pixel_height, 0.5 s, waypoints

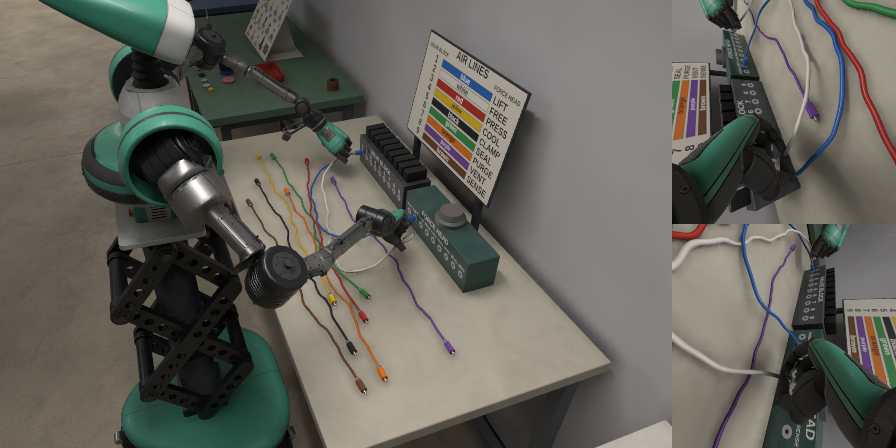R 175 927 1116, 58 81 4, -9 1 100, 0, tips 17 37 106, 20 55 108, 7 45 62, -10 43 56, -22 42 51. L 22 928 1566, 44 80 41, -53 -14 84, 0, tips 18 -35 107, 19 -55 108, 6 -44 64, -10 -43 57, -22 -42 52. Base. Camera 982, 0 61 79, 100 0 0

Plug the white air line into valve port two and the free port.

R405238040499470508501t501506497i501492495m500500500r500500500l500500500 L347161038498522507500t500495498i501505497m500500500r500500500l501501500 B500500500
